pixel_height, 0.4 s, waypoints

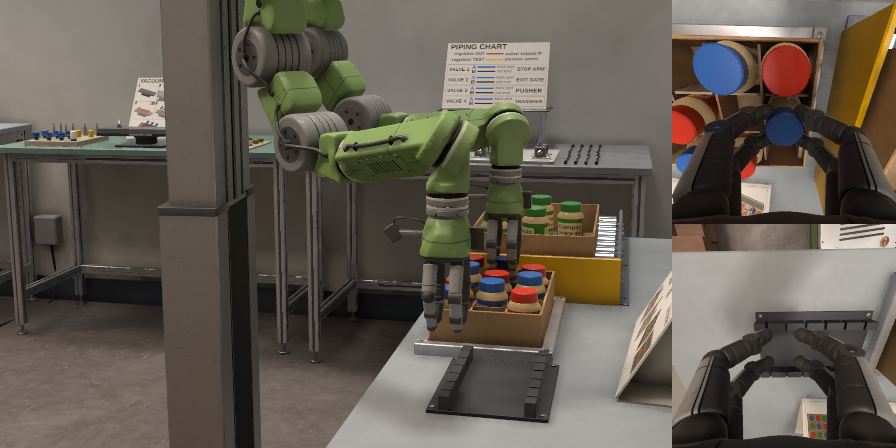R 154 412 1434, 0 100 -1, 26 1 97, 24, tips 19 -20 146, 18 20 146, -18 20 146, -18 -20 147. L 311 438 1906, 0 100 0, 27 0 96, 21, tips 19 18 145, 18 -18 146, -18 -19 146, -18 19 146. Base. Camera 474, 0 19 98, 100 1 0

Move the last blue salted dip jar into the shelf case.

R446317062500500500501t500500500i500500500m500500500r500500499 L503260035500500500504t500503500i500498500m500498500r500502500 B500500500
